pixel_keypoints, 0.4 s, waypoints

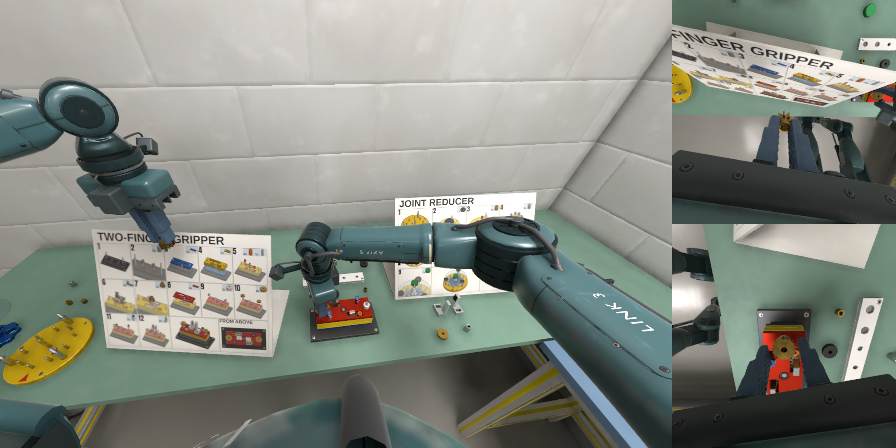R -40 198 552, -1 79 62, -34 -58 74, 34. L -316 20 405, 0 78 62, 100 6 -7, 12. Base. Head 5 38. Camera 595, 0 -79 -62

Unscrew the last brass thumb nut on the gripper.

R481571500483624523482613478 L287424500331516501321514499 B500500500
